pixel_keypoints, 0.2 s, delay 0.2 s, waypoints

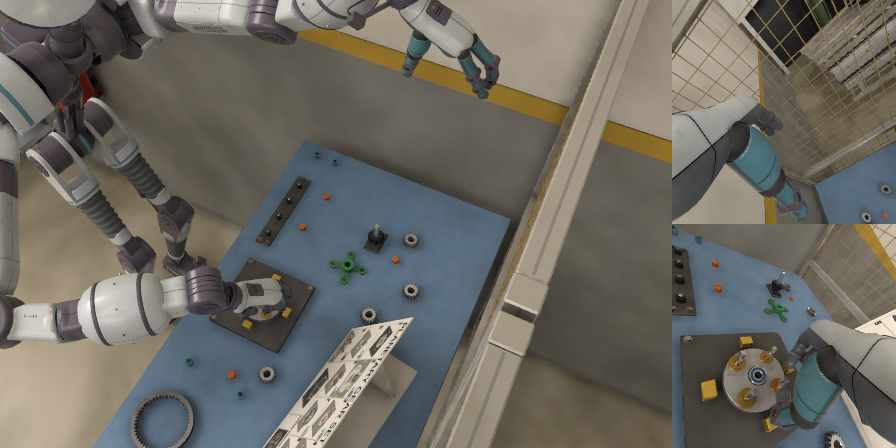R -172 214 1541, 2 54 84, 95 -27 15, 21, tips 24 28 133, 25 86 135, 9 54 89. L 195 -260 1107, 16 45 88, -90 -30 32, 119, tips 21 14 152, 30 -130 154, 6 -130 154. Camera 1458, -1 -54 -84

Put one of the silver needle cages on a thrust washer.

R406658442406691447420687445t500504501i500497500m500501503 L607209500
